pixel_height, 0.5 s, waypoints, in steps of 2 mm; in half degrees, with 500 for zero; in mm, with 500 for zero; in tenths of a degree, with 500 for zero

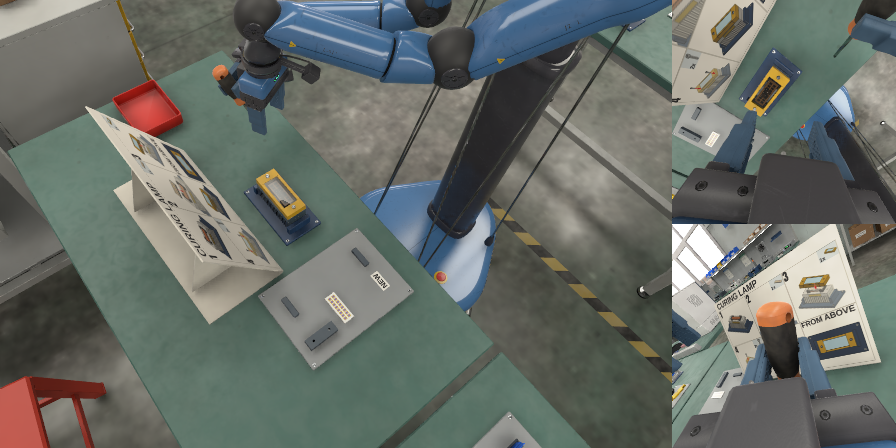R -184 789 759, -50 14 -85, -77 38 52, 33. L -94 732 640, 0 100 0, 41 0 91, 62. Base. Camera 1824, 5 88 48, 100 -5 0

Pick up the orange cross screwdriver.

R239096527498461535494 L259100547501522500497 B500500500
